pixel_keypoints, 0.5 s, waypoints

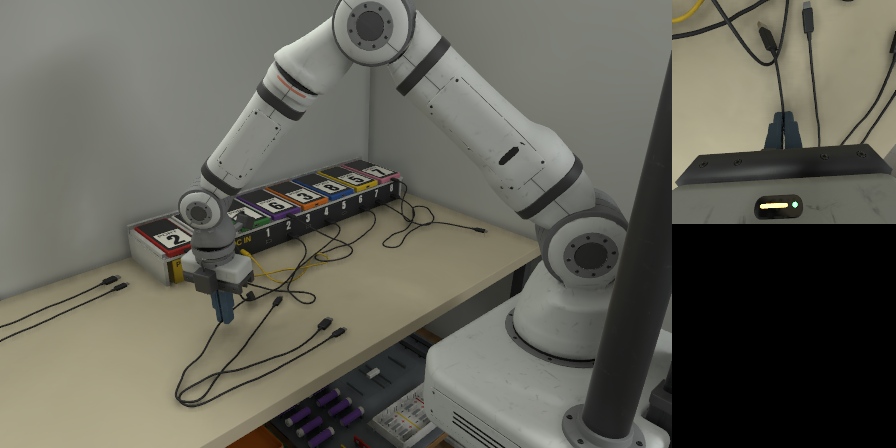R -194 159 987, 3 87 50, 92 17 -36, 2. Base. Camera 600, 0 -90 -43

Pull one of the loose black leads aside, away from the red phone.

R377538491384623491391627492
